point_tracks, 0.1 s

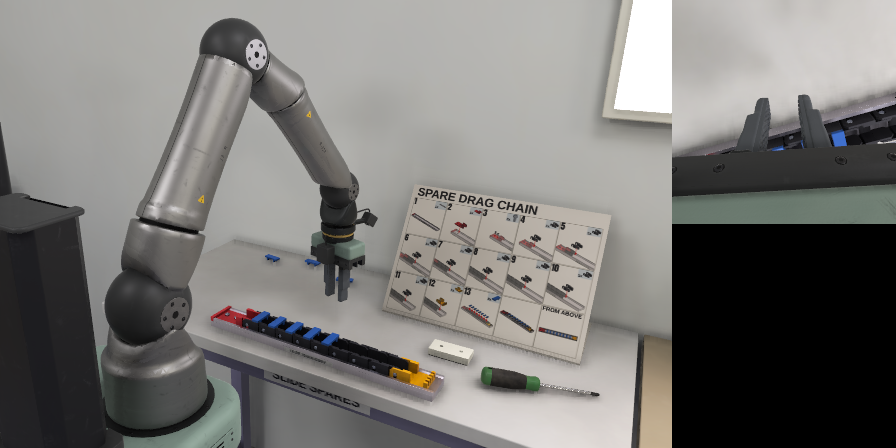R 1 142 1178, -3 95 32, 71 24 -66, 26. Base. Camera 603, 2 -95 -32
0: (336.9, 237.0, 1.139)
1: (327.5, 287.6, 1.193)
2: (343.3, 294.8, 1.163)
base: (0.000, 0.000, 0.000)

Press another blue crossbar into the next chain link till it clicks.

0: (337.5, 232.2, 1.166)
1: (329.2, 281.1, 1.224)
2: (343.7, 289.6, 1.186)
